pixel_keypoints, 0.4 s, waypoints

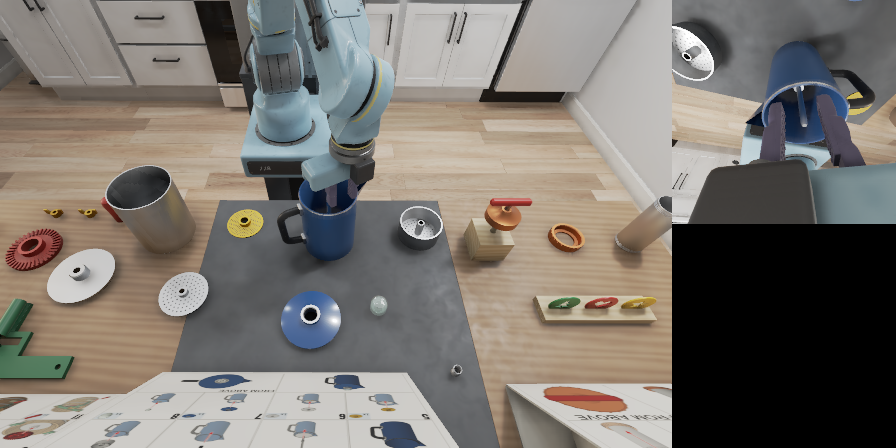R 24 -56 576, 0 62 78, -87 38 -30, 30. Camera 615, 1 -61 -79

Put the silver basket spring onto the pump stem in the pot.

R579488455578546463553565463
